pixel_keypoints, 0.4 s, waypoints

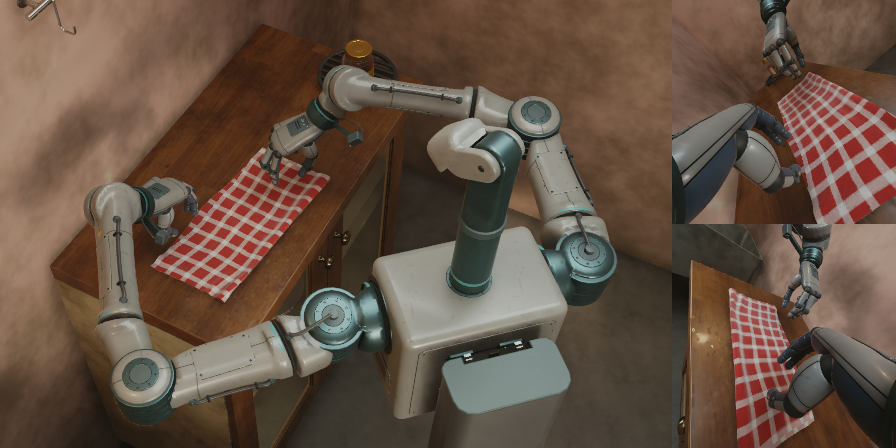R -93 -98 1820, -11 63 77, -94 18 -27, 39, tips 15 21 122, 24 75 123, 6 75 123, -9 31 78, -18 33 71. L -290 -8 1763, 8 49 87, -53 76 -38, 40, tips 15 -20 122, 24 -75 123, 6 -75 123, -8 -32 78, -18 -32 70. Camera 2358, 1 -61 -79

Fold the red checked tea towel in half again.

R438416487452463493428491485t500500500i500500500m500500500r499500500l500500500 L364411535362487526381454531t500500500i500500500m500499500r500500500l501500500
